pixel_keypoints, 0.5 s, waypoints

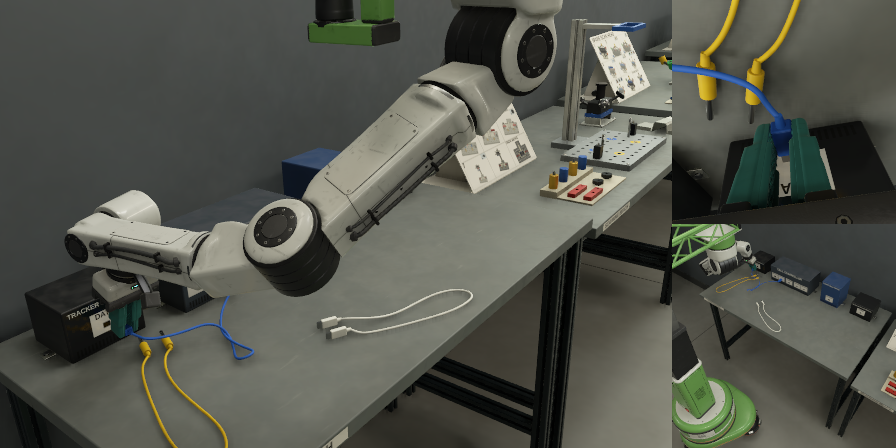R -361 172 1129, -21 80 57, -65 32 -69, 15. Base. Camera 629, -5 -92 -38

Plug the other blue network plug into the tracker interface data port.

R285571506290645503276655507 B500500500
